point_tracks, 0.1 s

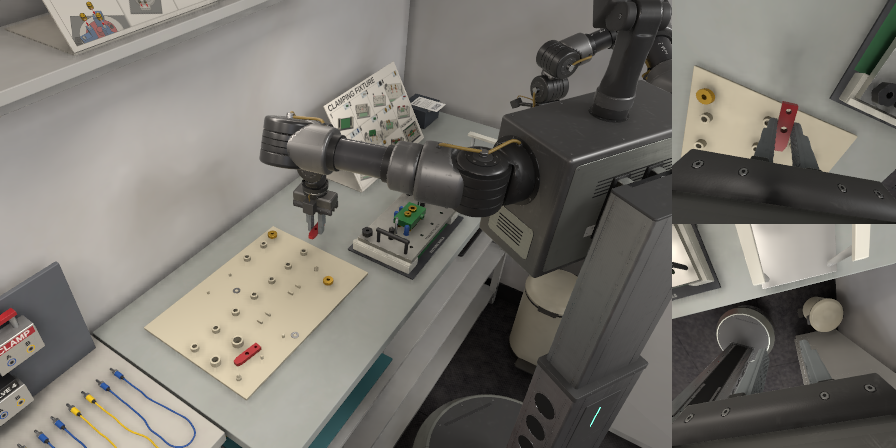R 564 -199 1576, 0 78 63, 57 -52 63, 44. L -54 10 1499, 0 77 63, 91 27 -32, 20. Base. Camera 1043, 0 -78 -63
0: (540.6, 116.5, 1.500)
1: (527.0, 158.8, 1.556)
2: (534.6, 149.1, 1.596)
10: (314.3, 191.0, 1.423)
11: (321.7, 228.5, 1.492)
12: (308.7, 224.6, 1.505)
base: (0.000, 0.000, 0.000)

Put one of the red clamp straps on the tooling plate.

0: (540.7, 116.6, 1.501)
1: (527.1, 158.9, 1.556)
2: (534.7, 149.2, 1.597)
10: (334.8, 182.8, 1.435)
11: (337.9, 219.5, 1.507)
12: (331.4, 217.5, 1.514)
